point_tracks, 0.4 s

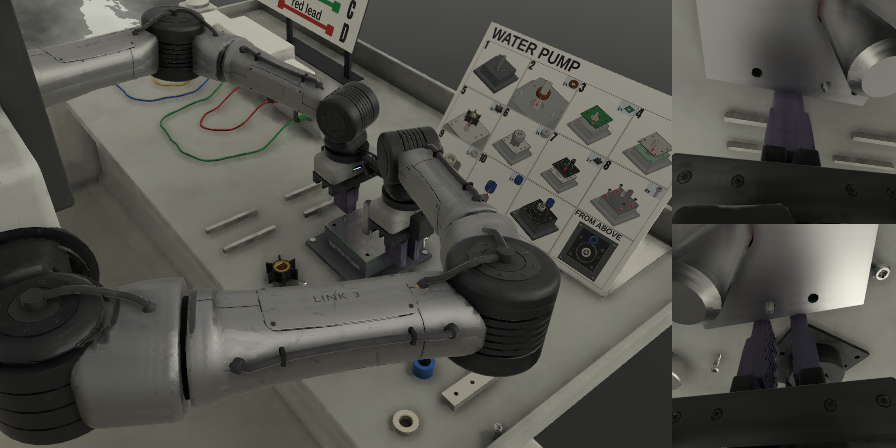R 101 41 953, 1 78 63, 80 -38 46, 15. L 15 -36 1040, -1 75 66, -79 39 -47, 0. Base. Camera 687, 1 -77 -64
0: (405.6, 186.2, 0.878)
1: (392.4, 254.6, 0.945)
2: (409.5, 245.5, 0.961)
10: (345.9, 141.2, 0.961)
11: (339.3, 203.5, 1.036)
12: (348.7, 199.0, 1.045)
base: (0.000, 0.000, 0.000)

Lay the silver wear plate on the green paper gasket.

0: (407.5, 184.8, 0.870)
1: (393.0, 252.7, 0.940)
2: (410.0, 243.5, 0.956)
10: (342.8, 136.5, 0.959)
11: (337.5, 200.0, 1.032)
12: (347.0, 195.5, 1.041)
